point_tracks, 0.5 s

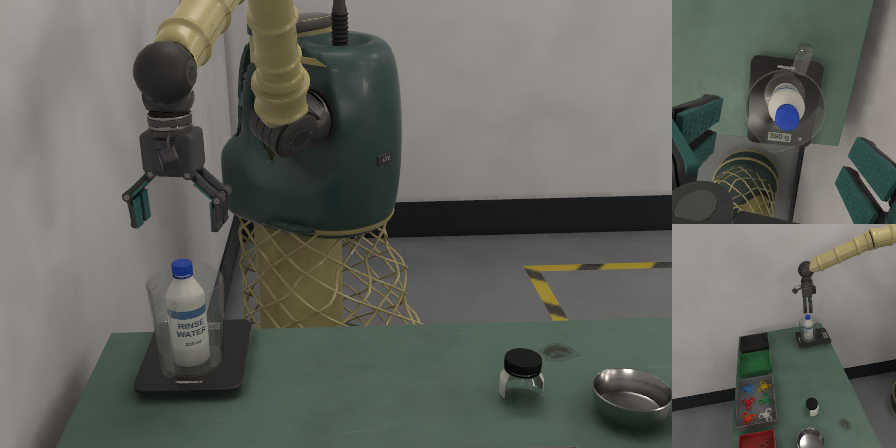R -236 0 1210, 2 93 38, -99 -4 16, 112. Camera 708, -2 -93 -38
0: (171.8, 146.9, 1.165)
1: (221.4, 224.9, 1.200)
2: (138.3, 221.2, 1.221)

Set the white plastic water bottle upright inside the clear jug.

0: (200.2, 106.4, 1.147)
1: (249.8, 186.9, 1.181)
2: (164.9, 183.7, 1.202)
